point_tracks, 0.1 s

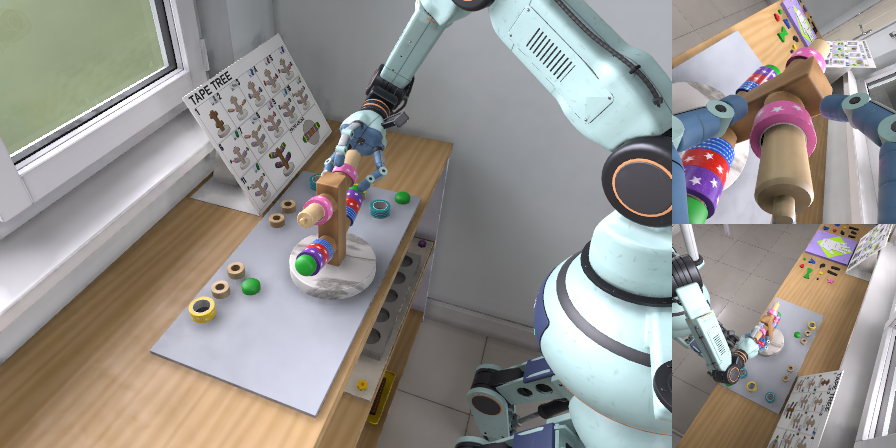R 15 -90 920, -37 78 -50, -88 -47 -8, 61, tips 0 -39 146, 33 19 147, -33 19 146. Base. Camera 708, -1 -78 -63
0: (365.5, 129.1, 0.980)
1: (362.4, 184.4, 0.923)
2: (323.6, 163.2, 0.917)
3: (0.000, -0.039, 0.146)
4: (0.033, 0.019, 0.147)
5: (-0.033, 0.019, 0.146)
base: (0.000, 0.000, 0.000)

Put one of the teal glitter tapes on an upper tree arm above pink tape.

0: (367.1, 125.9, 0.984)
1: (364.3, 180.9, 0.927)
2: (325.4, 159.5, 0.921)
4: (0.034, 0.019, 0.146)
5: (-0.034, 0.020, 0.146)
